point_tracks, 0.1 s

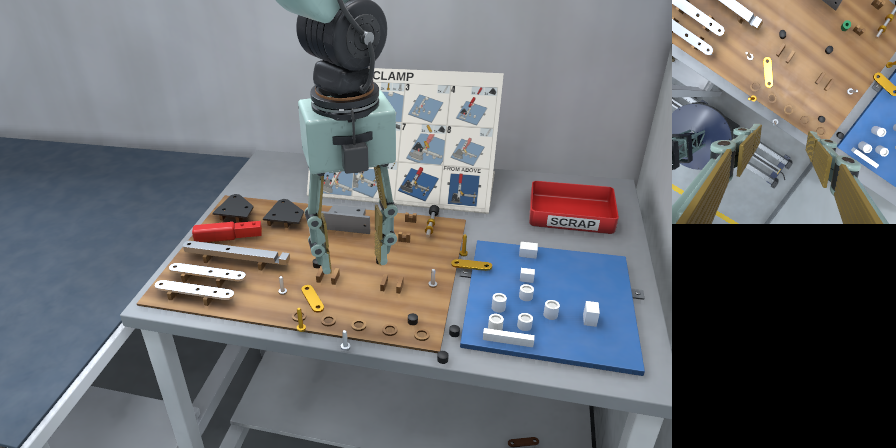R 26 42 945, 6 83 55, 98 -15 12, 74. Base. Camera 744, -6 -83 -55
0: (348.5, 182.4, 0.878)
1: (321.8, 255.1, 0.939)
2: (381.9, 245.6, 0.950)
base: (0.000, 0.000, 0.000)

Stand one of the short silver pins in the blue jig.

0: (343.1, 212.6, 0.898)
1: (329.8, 279.4, 0.962)
2: (363.9, 274.6, 0.967)
